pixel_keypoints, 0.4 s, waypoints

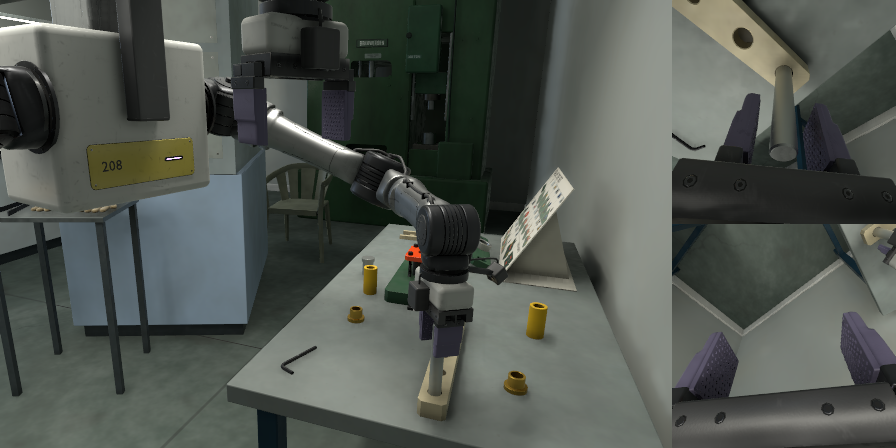R -40 -96 475, -1 97 26, 75 -16 64, 94. L 156 175 707, -1 97 26, 21 26 -94, 42. Base. Camera 1288, 1 -97 -26

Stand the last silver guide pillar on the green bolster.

R459168500 L607559500604675529598665473
